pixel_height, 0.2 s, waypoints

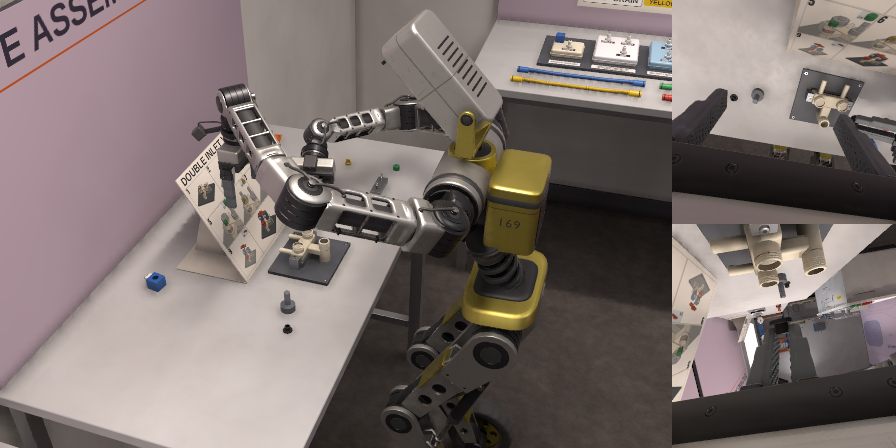R -96 1053 1559, -13 44 -89, 99 0 -15, 12. L -222 910 1414, 0 100 0, 35 0 94, 110. Base. Camera 1190, -1 58 81, 100 2 0

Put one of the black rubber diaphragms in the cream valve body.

R306206127500506500488 L244191272500500500460 B500500500
